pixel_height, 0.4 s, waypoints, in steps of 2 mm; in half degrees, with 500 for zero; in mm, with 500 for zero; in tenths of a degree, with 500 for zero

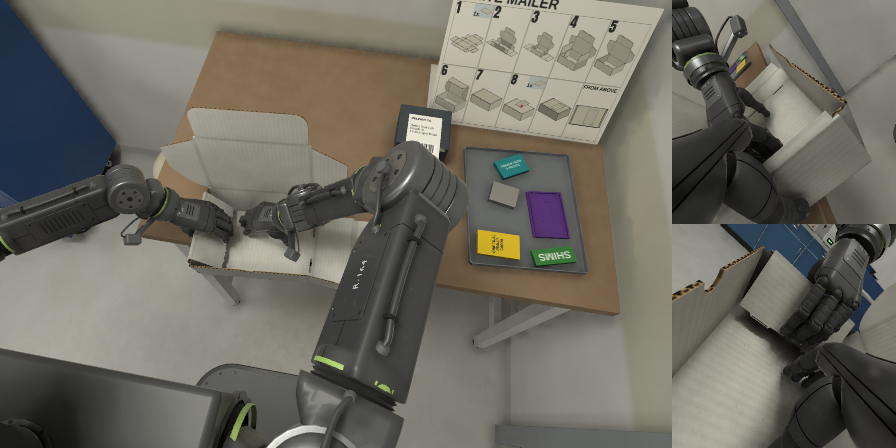R -141 839 354, -3 100 1, -95 -3 30, 81, tips 12 -9 103, 17 86 105, 3 87 105, -11 87 102, -24 85 87. L -257 816 343, 1 100 1, -100 1 5, 46, tips 13 -16 105, 18 -74 105, 4 -75 105, -11 -73 102, -23 -75 91. Base. Camera 1652, 1 91 42, 100 -1 0

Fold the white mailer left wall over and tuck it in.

R267237402499500499487t498506501m500486501r500500500l500501500 L205237412499500497485t500495500i500501500m500500501r500499501l500500500
